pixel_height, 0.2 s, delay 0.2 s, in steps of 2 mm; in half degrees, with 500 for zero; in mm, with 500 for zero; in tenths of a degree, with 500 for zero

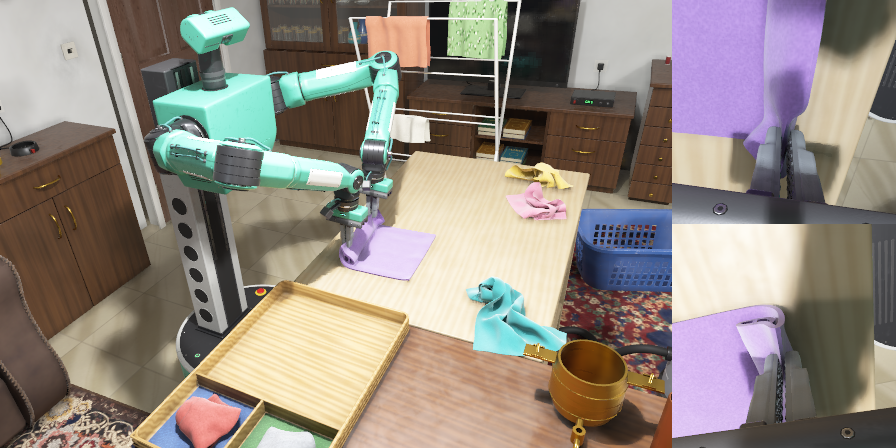R -23 824 1298, -5 100 3, -88 -6 47, 4. L 60 823 1463, -6 100 3, -88 -7 46, 6. Base. Camera 1668, -3 51 86, 100 7 0

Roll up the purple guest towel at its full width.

R354243422515500530496 L379213422516500529498
